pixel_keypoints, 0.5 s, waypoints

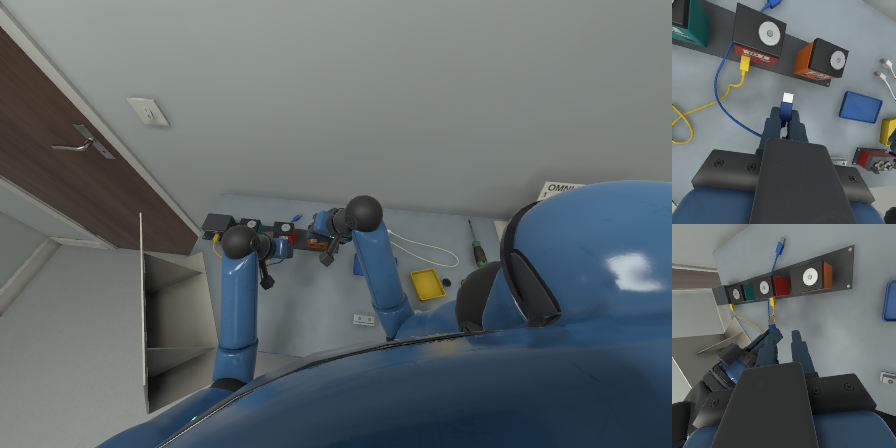R -57 33 662, -50 23 83, 85 34 41, 23. L -150 87 725, 24 21 95, 97 -7 -24, 14. Base. Head -22 56. Camera 1580, 0 -55 -83

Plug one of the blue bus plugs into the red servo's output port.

R514502532488507540500517533 L438536641451543629446543619 B500500500
